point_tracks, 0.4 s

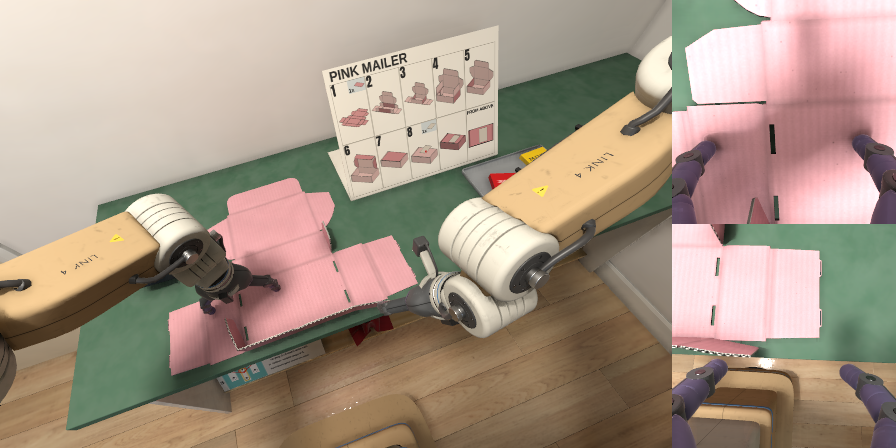R 137 128 548, -9 23 97, 94 -29 16, 99, tips 0 -58 146, 0 58 147. L -191 154 631, 4 47 88, 94 -31 13, 121, tips 0 68 146, 0 -69 146. Base. Camera 610, -7 -56 -83
0: (440.0, 294.5, 0.432)
1: (381.0, 305.4, 0.539)
2: (440.9, 283.8, 0.558)
3: (0.000, -0.058, 0.146)
4: (0.000, 0.058, 0.147)
10: (221.6, 279.4, 0.526)
11: (275.5, 285.8, 0.641)
12: (208.8, 309.3, 0.622)
13: (0.000, 0.068, 0.146)
14: (0.000, -0.069, 0.146)
base: (0.000, 0.000, 0.000)

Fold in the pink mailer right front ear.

0: (422.4, 283.3, 0.483)
1: (372.0, 295.4, 0.590)
2: (427.2, 275.9, 0.609)
10: (221.9, 282.2, 0.531)
11: (271.9, 289.3, 0.645)
12: (212.7, 310.2, 0.628)
13: (0.000, 0.060, 0.149)
14: (0.000, -0.061, 0.149)
